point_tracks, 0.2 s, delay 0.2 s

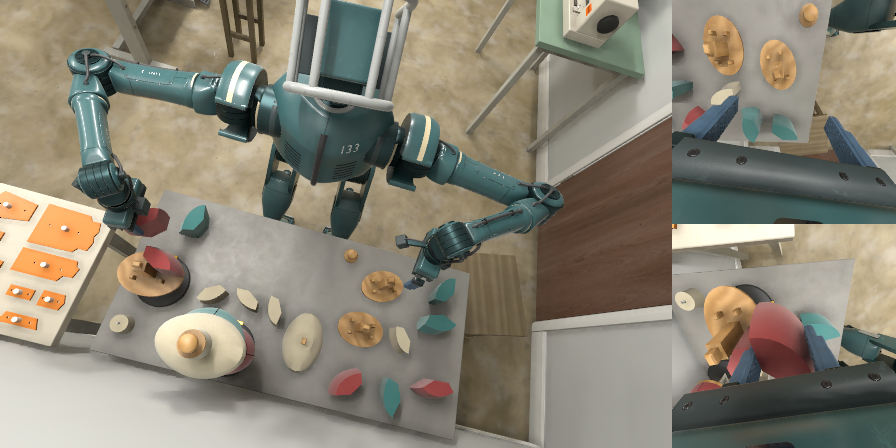R -477 -10 868, -14 35 93, 8 -93 37, 50. L 206 103 901, -15 34 93, 41 -83 37, 110. Base. Camera 1835, 15 -34 -93
0: (119.9, 198.5, 0.756)
1: (136.4, 232.3, 0.855)
2: (144.5, 205.9, 0.880)
10: (435.0, 250.8, 0.790)
11: (423.9, 241.9, 0.925)
12: (407.3, 286.5, 0.877)
base: (0.000, 0.000, 0.000)

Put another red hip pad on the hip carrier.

0: (92.0, 222.0, 0.743)
1: (111.6, 251.5, 0.843)
2: (120.5, 227.5, 0.866)
10: (434.9, 251.0, 0.790)
11: (423.8, 242.0, 0.925)
12: (407.2, 286.7, 0.877)
